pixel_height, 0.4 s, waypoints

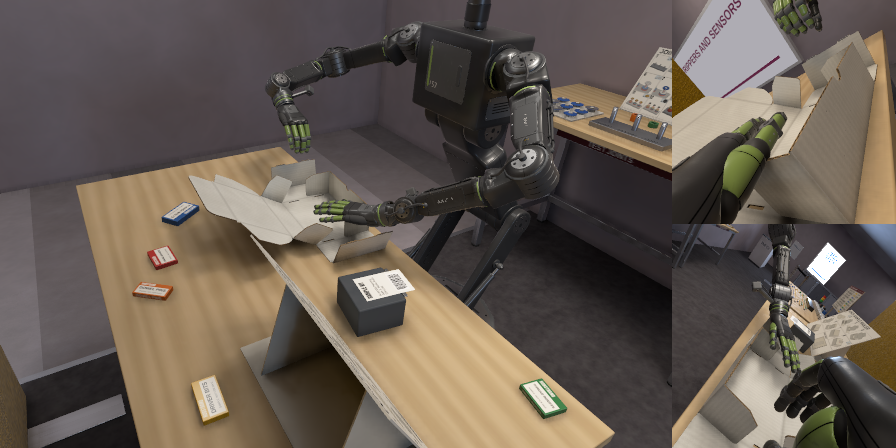R -89 585 1362, 13 95 -28, 44 -30 -85, 29, tips 15 26 123, 21 69 125, 4 71 125, -13 73 121, -27 75 109. L 54 715 1096, -33 91 25, 83 40 -39, 30, tips 57 -103 74, 27 -143 97, 4 -154 102, -18 -145 97, -36 -118 91. Base. Camera 729, 2 53 85, 100 -3 0

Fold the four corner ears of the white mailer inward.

R297146140516502508505t500496501i500502500m500500500r500500500l500499500 L347234000498500500501t500500501i500500500m500500500r499499499l500500500 B500500500
